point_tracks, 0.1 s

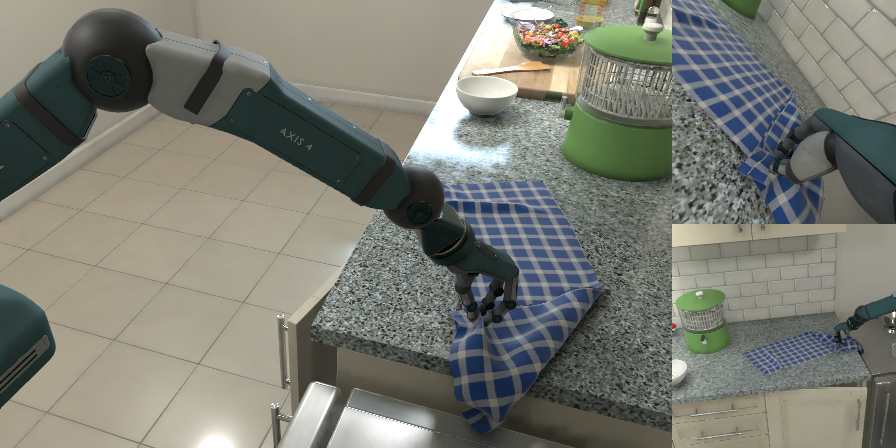R 203 124 875, 1 84 55, 99 -8 10, 0, tips 16 38 125, 21 52 125, 2 51 124. Camera 1523, 1 -84 -55
0: (489.9, 241.3, 0.809)
1: (472.1, 311.5, 0.874)
2: (485.8, 310.2, 0.876)
3: (0.016, 0.038, 0.125)
4: (0.021, 0.052, 0.125)
5: (0.002, 0.051, 0.124)

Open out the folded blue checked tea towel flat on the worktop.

0: (504.2, 233.2, 0.795)
1: (484.5, 305.1, 0.860)
2: (498.5, 304.0, 0.862)
3: (0.021, 0.079, 0.101)
4: (0.018, 0.026, 0.110)
5: (0.005, 0.039, 0.118)
